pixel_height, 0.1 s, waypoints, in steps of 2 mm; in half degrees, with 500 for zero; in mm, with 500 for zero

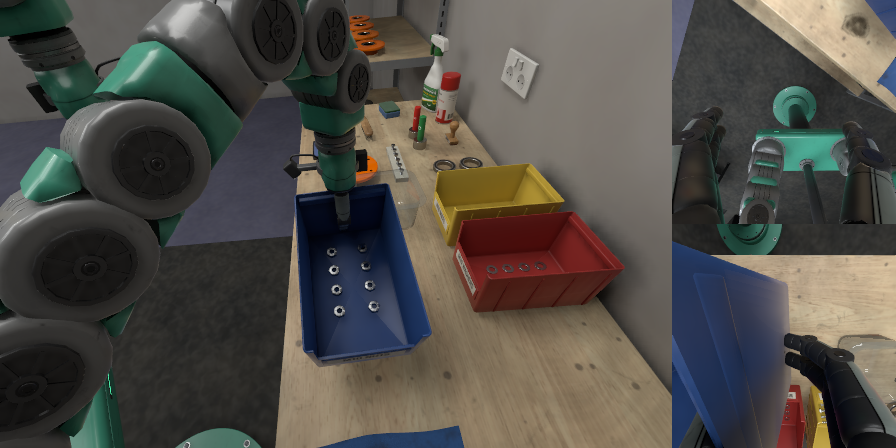R -18 376 392, 0 100 -5, -11 5 99, 0, tips 0 -7 145, 12 7 146, -12 7 146. L -327 233 379, 0 100 0, 54 0 -84, 126, tips 0 75 145, 12 -74 147, -12 -74 147. Camera 1484, -5 70 71, 100 8 0

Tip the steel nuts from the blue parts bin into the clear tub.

R342217556500501500501t500530479i500477487m500477487 L129168625
